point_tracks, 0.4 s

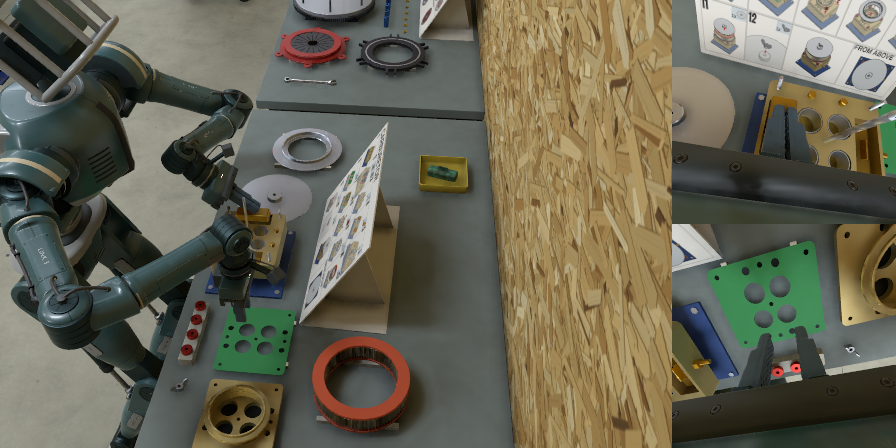R -187 172 1380, 1 73 68, -13 68 -72, 26. L -193 -42 1616, 77 52 37, -11 68 -73, 2. Base. Camera 2019, -1 -73 -68
0: (235.4, 267.8, 1.298)
1: (244.5, 299.9, 1.397)
2: (239.3, 317.5, 1.364)
10: (210.4, 177.6, 1.571)
11: (252.1, 208.4, 1.608)
12: (253.9, 202.2, 1.624)
base: (0.000, 0.000, 0.000)

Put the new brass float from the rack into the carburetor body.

10: (211.4, 181.6, 1.579)
11: (252.8, 212.3, 1.615)
12: (254.7, 205.9, 1.632)
